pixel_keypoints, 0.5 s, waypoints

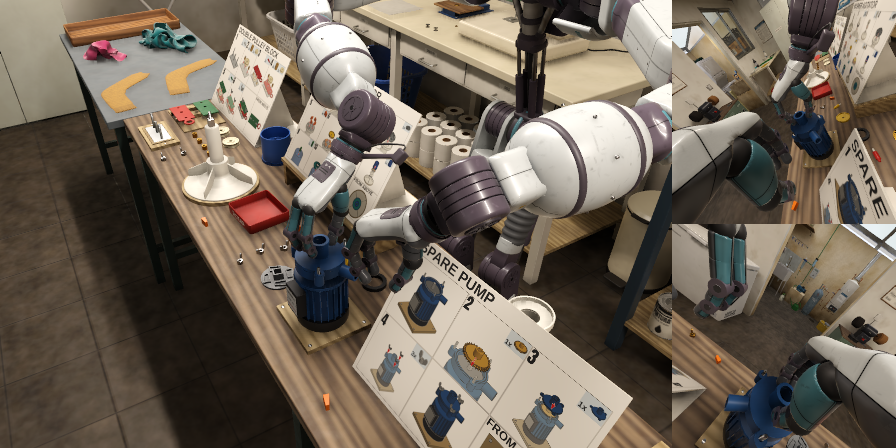R -31 34 1092, -3 83 56, -81 31 -50, 32, tips 22 32 154, 34 84 155, 9 84 154. L 76 85 921, -4 78 62, 83 37 -42, 27, tips 22 -35 153, 34 -81 154, 9 -83 155. Base. Camera 879, -2 -81 -59

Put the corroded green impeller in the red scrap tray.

R484445500488521494478527506t501521495i499487497m499489498 L553489500559586499532566501t500501500i500500500m500500500 B500500500
